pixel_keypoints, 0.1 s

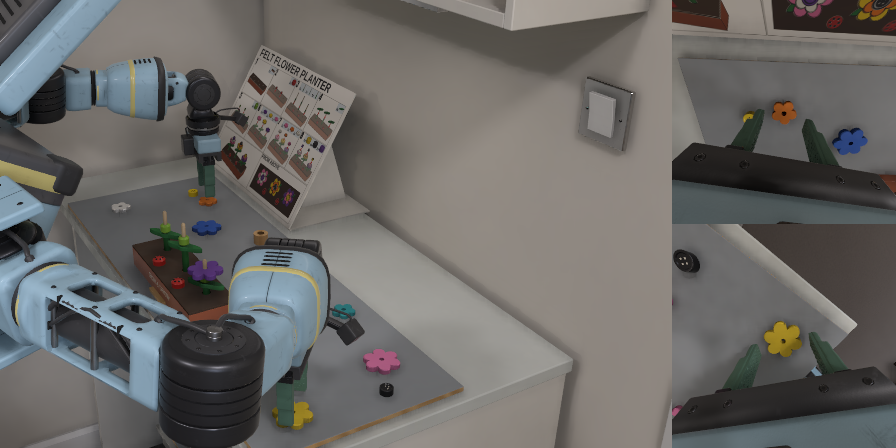R -59 240 1196, -2 90 44, -19 43 -88, 68. L -271 -81 1827, -1 90 44, 34 42 -84, 54. Base. Camera 784, 1 -90 -44

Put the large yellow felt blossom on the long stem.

R456658504 B500500500
